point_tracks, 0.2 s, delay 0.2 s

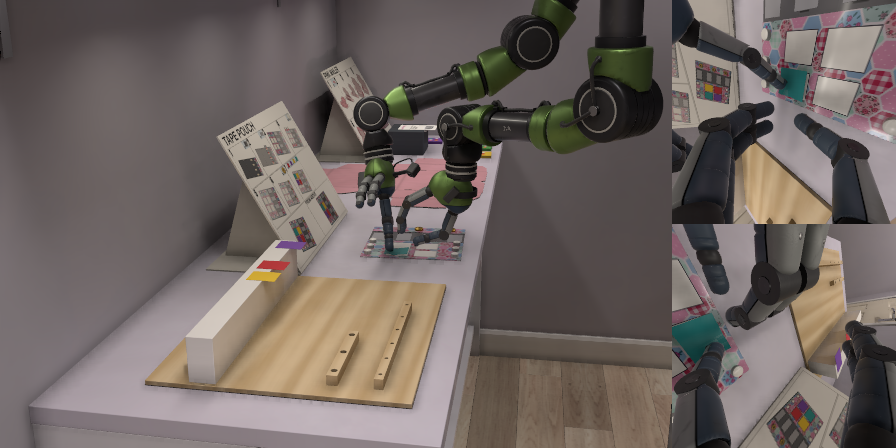R 81 -2 1648, -7 81 -59, -34 -57 -74, 126, tips 0 -77 144, 12 74 147, -12 74 147. L 149 16 1656, -63 69 35, 75 66 5, 22, tips 0 20 146, 12 -19 147, -12 -19 146. Base. Camera 562, -3 -96 -29
0: (379.3, 174.3, 1.719)
1: (387.8, 242.6, 1.702)
2: (364.8, 199.5, 1.594)
3: (0.000, -0.077, 0.144)
4: (0.012, 0.074, 0.147)
5: (-0.012, 0.074, 0.147)
10: (452.6, 187.9, 1.614)
11: (418.9, 238.2, 1.657)
12: (402.9, 224.0, 1.655)
13: (0.000, 0.020, 0.146)
14: (0.012, -0.019, 0.147)
15: (-0.012, -0.019, 0.146)
base: (0.000, 0.000, 0.000)

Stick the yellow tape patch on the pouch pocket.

0: (379.8, 169.6, 1.723)
1: (388.2, 237.6, 1.705)
2: (365.5, 194.0, 1.597)
3: (0.000, -0.085, 0.140)
4: (0.012, 0.073, 0.146)
5: (-0.012, 0.073, 0.146)
10: (445.1, 197.7, 1.516)
11: (401.1, 244.6, 1.559)
12: (386.7, 227.2, 1.555)
